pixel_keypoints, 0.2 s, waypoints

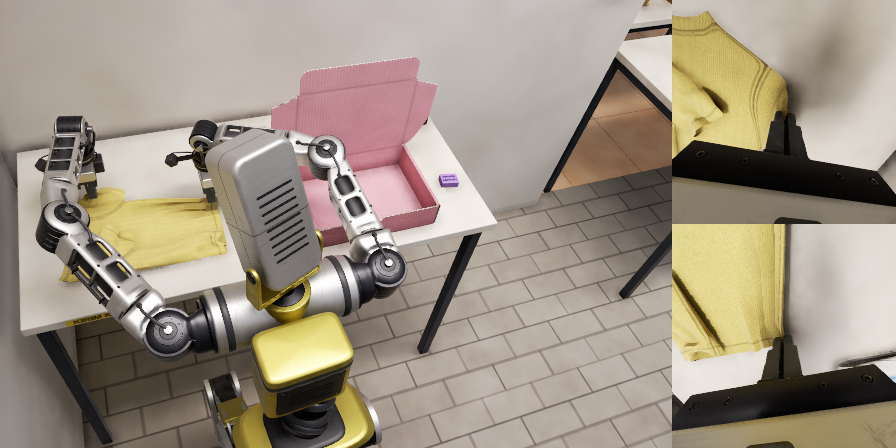R -324 -71 1530, -9 63 77, -32 -75 57, 2. L -612 -80 1484, -10 63 77, -32 -75 57, 3. Base. Camera 1196, 9 -63 -77

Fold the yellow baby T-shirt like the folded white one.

R372408492377462492374449495 L245401482256448483257455486 B500500500
